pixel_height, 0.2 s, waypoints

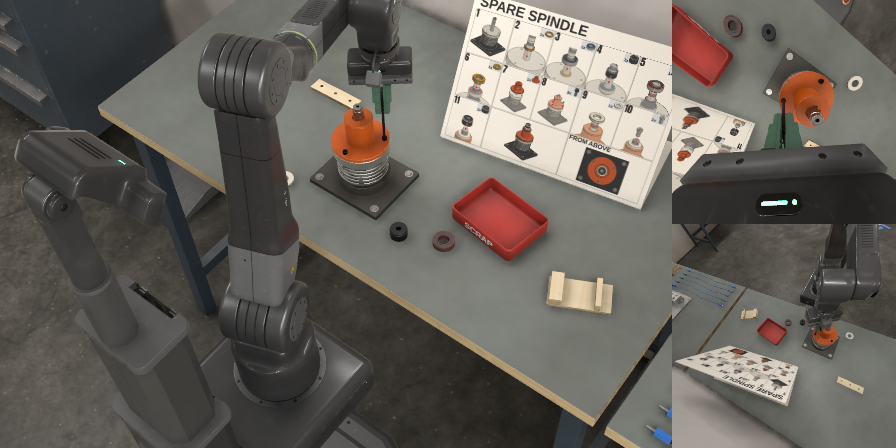R -13 1145 1176, 0 100 0, -100 0 5, 4. Base. Camera 1349, -7 78 62, 100 9 0

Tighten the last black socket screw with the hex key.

R379106203500395500496 B500500500
